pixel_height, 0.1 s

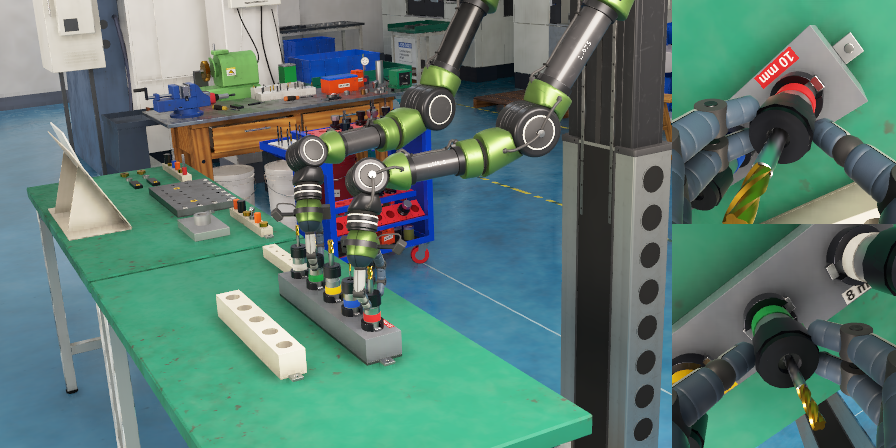R -88 655 1892, 3 97 22, 5 -22 97, 32, tips 0 -25 145, 12 23 146, -12 25 146. L 28 655 1649, 9 97 21, -35 22 -91, 32, tips 0 25 144, 12 -24 146, -12 -24 146. Base. Camera 781, -2 29 96, 100 6 0

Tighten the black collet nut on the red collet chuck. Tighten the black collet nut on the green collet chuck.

R313257126499564502485t500512497i500492498m500489498 L369294126499564502485t500489497i500508498m500508498 B500500500
